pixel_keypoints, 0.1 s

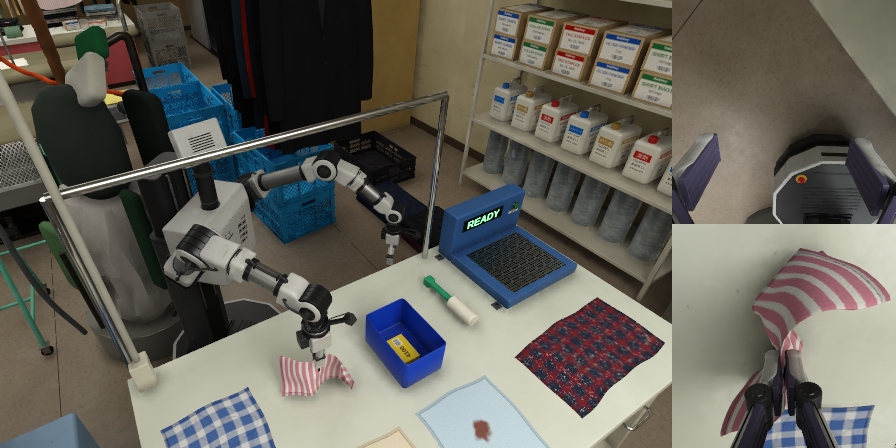R -46 356 1118, 2 80 60, 44 53 -73, 2. L 230 131 1774, 2 80 60, -26 58 -77, 96. Camera 1890, -2 -80 -60

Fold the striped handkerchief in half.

R480670484480704491484718487 L556512500552559500557533500
